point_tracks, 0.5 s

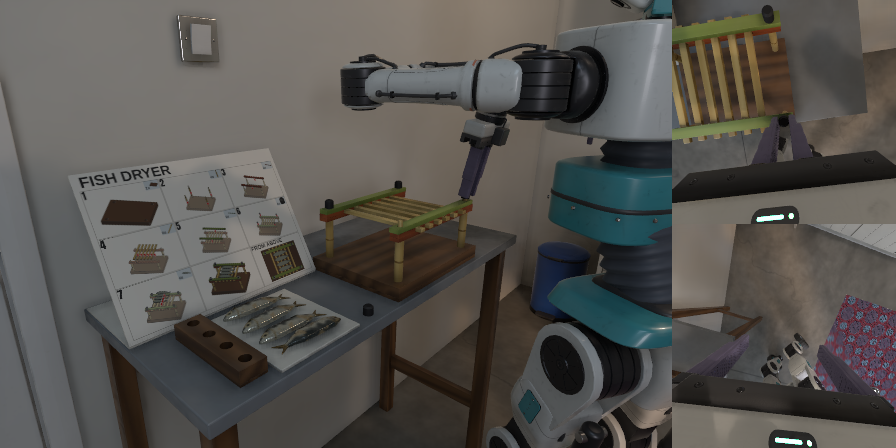R 727 -210 1121, 0 95 31, 82 17 -54, 128. L 306 -77 1021, -15 89 44, 68 -23 69, 19. Base. Camera 412, 0 -95 -31
0: (630.2, 91.3, 1.083)
1: (587.5, 138.5, 1.160)
2: (655.8, 142.7, 1.081)
10: (482.1, 139.7, 0.968)
11: (470.6, 188.3, 1.035)
12: (462.7, 191.3, 1.008)
base: (0.000, 0.000, 0.000)

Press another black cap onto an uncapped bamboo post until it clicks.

0: (630.2, 91.3, 1.083)
1: (587.6, 138.5, 1.160)
2: (655.9, 142.7, 1.081)
10: (481.4, 143.0, 0.971)
11: (468.2, 192.0, 1.031)
12: (464.1, 193.5, 1.017)
